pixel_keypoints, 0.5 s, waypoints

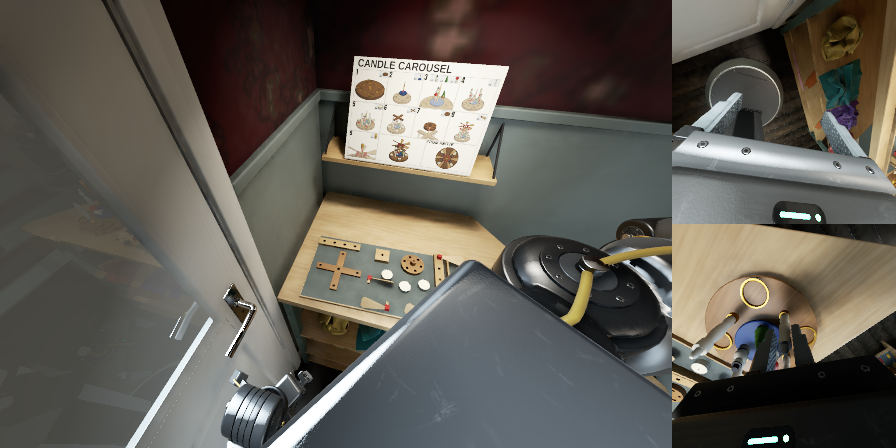R 646 221 682, 0 69 73, 67 54 -51, 22. L -111 406 562, 9 49 87, 72 -64 28, 110. Base. Head -38 47. Camera 748, 0 -69 -73

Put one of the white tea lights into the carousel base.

R770570456 L436770500 B500500500
